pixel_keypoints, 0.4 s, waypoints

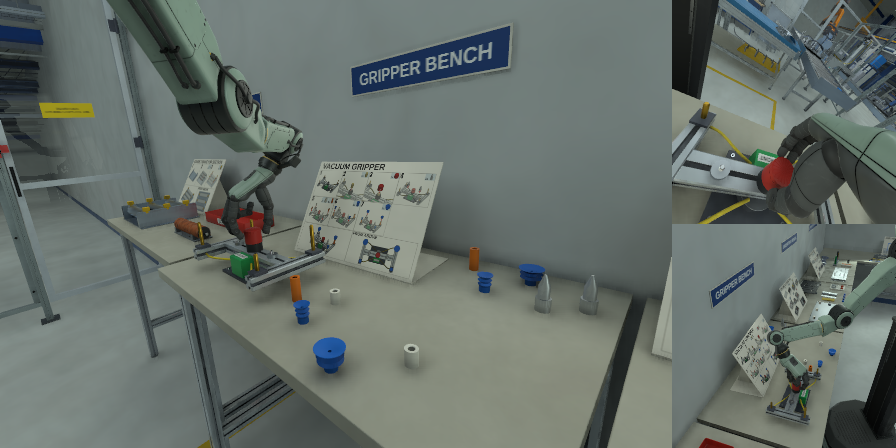R -221 16 867, 6 96 26, -91 16 -38, 50, tips 19 21 149, 31 90 150, 8 91 150, -13 48 80. Base. Camera 1193, -7 -96 -26

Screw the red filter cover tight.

R410440500428504498405511501t500502500i500499500m500498500r500500500 B500500500
